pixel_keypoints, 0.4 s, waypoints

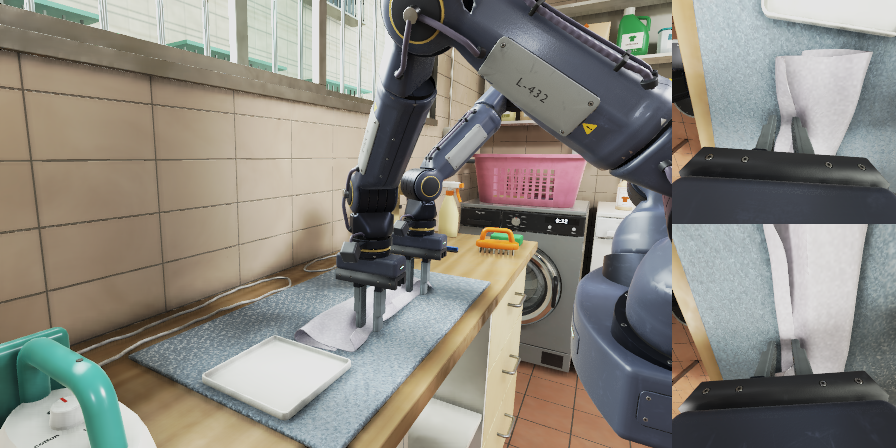R 176 138 887, -1 99 17, -85 -10 51, 21. L 58 169 704, -1 98 18, -86 -10 51, 21. Base. Camera 305, 1 -99 -17

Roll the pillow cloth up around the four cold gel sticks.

R590514489598597487577592491 L545545486531642488555651484 B500500500
